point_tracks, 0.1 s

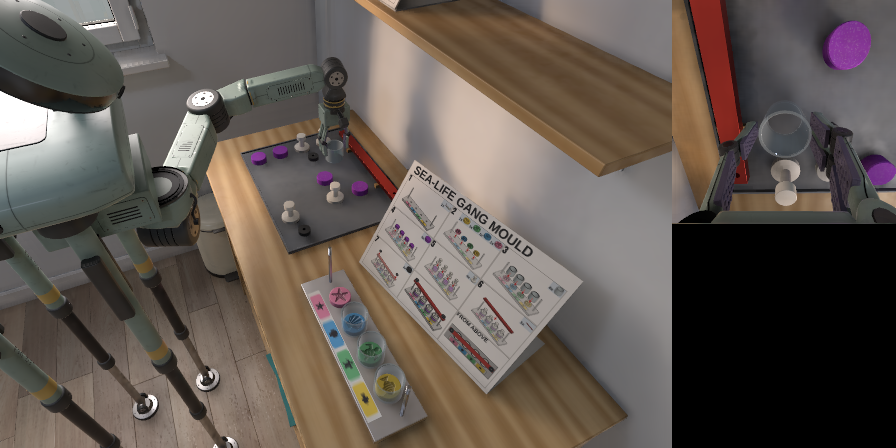R -4 -253 1359, 1 70 72, -92 29 -27, 65. Base. Camera 853, -1 -70 -72
0: (333.3, 111.8, 1.273)
1: (345.6, 141.7, 1.370)
2: (321.5, 147.8, 1.348)
base: (0.000, 0.000, 0.000)

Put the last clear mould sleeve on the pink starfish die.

0: (333.2, 111.7, 1.273)
1: (343.9, 142.0, 1.368)
2: (323.1, 147.3, 1.349)
